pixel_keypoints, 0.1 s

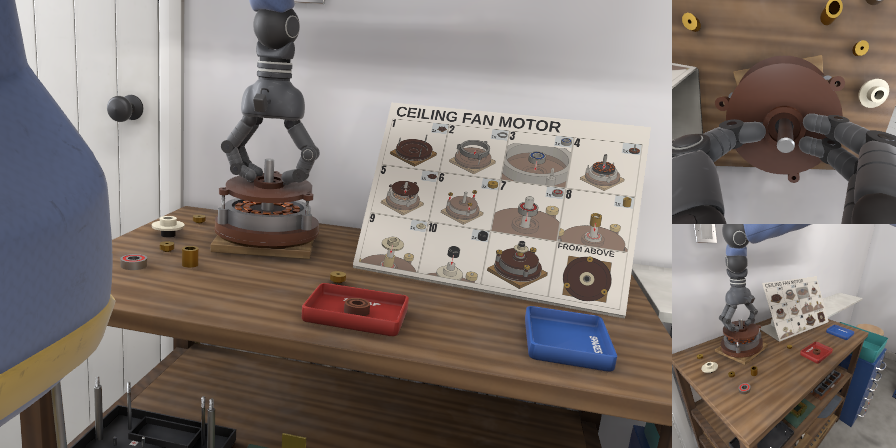R -118 -78 1143, -7 96 26, -96 -13 23, 42, tips 0 -34 159, 15 32 161, -15 30 161. Base. Camera 350, 7 -96 -26

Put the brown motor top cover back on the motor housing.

R436335501446438502421433499t500512495i500492497m500487495
